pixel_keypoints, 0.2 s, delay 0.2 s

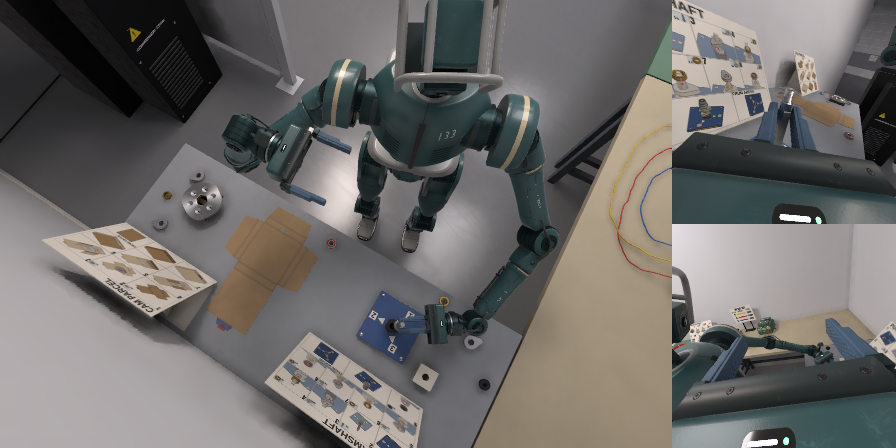R -6 -100 768, 91 41 -10, -42 88 -20, 110. L 194 294 1115, -100 3 -2, -3 -96 28, 19. Base. Camera 1304, -5 -28 -96

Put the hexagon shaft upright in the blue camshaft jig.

R443389500 L600641509559643505560653509 B500500500
